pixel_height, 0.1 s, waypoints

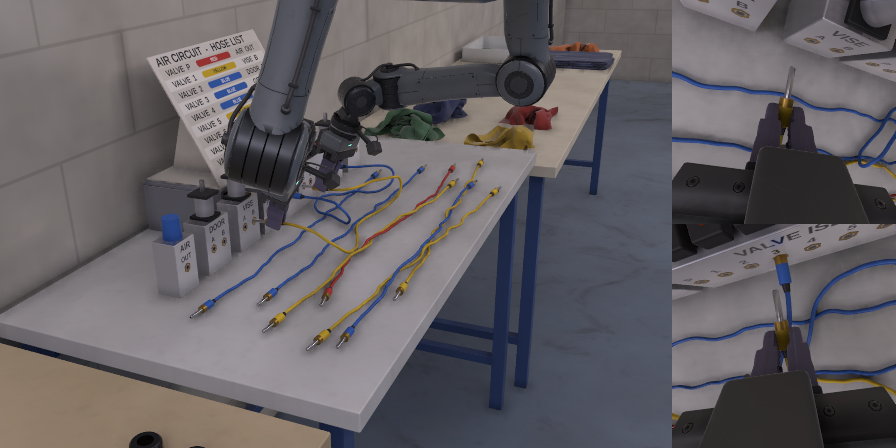R -45 536 1526, -37 93 2, 45 16 88, 12. L -133 536 1328, -22 90 36, 34 -28 90, 12. Base. Camera 625, -1 38 92, 100 3 0

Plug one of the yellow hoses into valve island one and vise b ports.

R319186085499496500488 L275219084502508499488 B500500500
